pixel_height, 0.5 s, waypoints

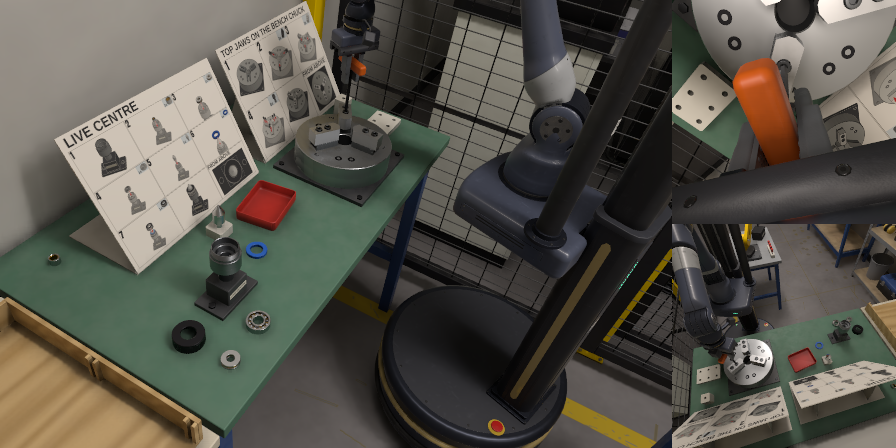R 107 641 1245, 0 100 0, -84 0 -54, 20. Base. Camera 863, 7 67 74, 99 -11 0

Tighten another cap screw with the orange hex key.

R349078218500508501481 B500500500
